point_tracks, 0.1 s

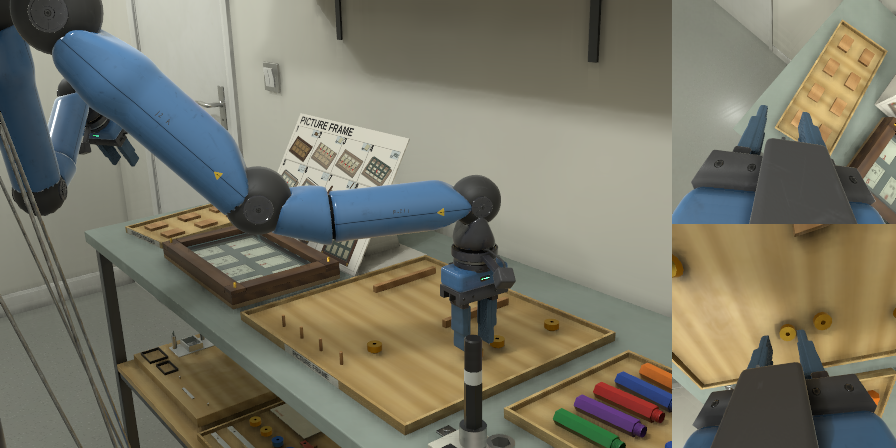R 216 177 1255, 4 95 31, 86 -19 46, 37. L -516 -159 1954, 29 61 74, 90 10 -43, 46. Base. Camera 1470, -5 -95 -31
0: (473.5, 264.5, 1.217)
1: (458.3, 340.9, 1.241)
2: (487.1, 331.5, 1.268)
10: (97.9, 123.1, 1.865)
11: (133.7, 158.4, 1.940)
12: (112.4, 156.7, 1.968)
base: (0.000, 0.000, 0.000)

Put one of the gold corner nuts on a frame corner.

0: (472.3, 269.3, 1.221)
1: (457.7, 345.5, 1.245)
2: (486.4, 335.9, 1.272)
10: (97.8, 123.2, 1.866)
11: (133.6, 158.5, 1.940)
12: (112.3, 156.8, 1.969)
